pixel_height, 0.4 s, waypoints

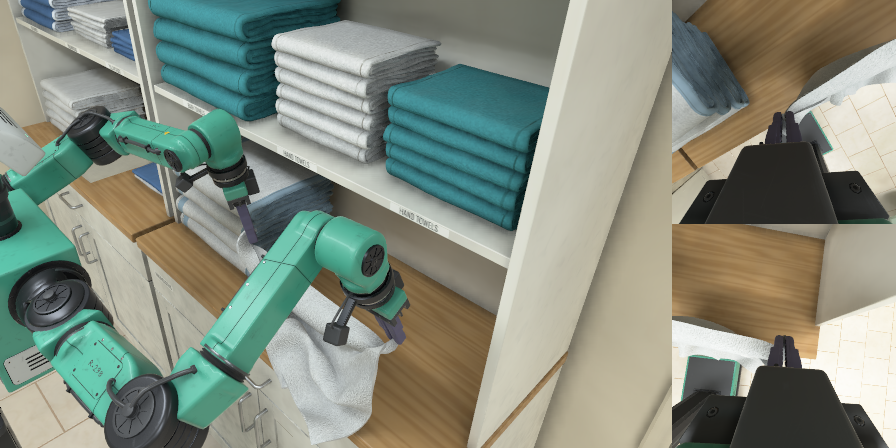R 92 575 574, 31 90 30, 73 -3 -69, 3. L -163 574 841, 16 98 13, 29 8 -95, 5. Camera 810, 0 55 84, 100 0 0

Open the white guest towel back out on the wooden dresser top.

R375315316517500483503 L221208318493501495502
